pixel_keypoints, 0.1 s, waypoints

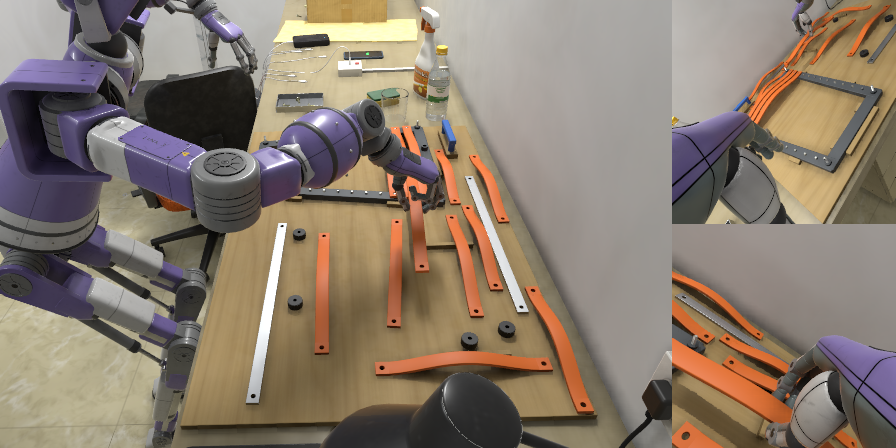R 161 -38 1027, 8 79 61, 100 -6 -6, 19, tips 16 28 124, 24 63 125, 6 62 125, -10 36 63. L -282 -418 1374, 3 79 61, -90 -24 36, 96, tips 15 12 123, 21 -106 124, 4 -106 125, -13 -107 122. Base. Camera 1479, -3 -79 -61

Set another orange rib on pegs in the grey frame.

R574368549565446545577445546t500511498i500496499m500493497r500500500 L386196500 B500500500
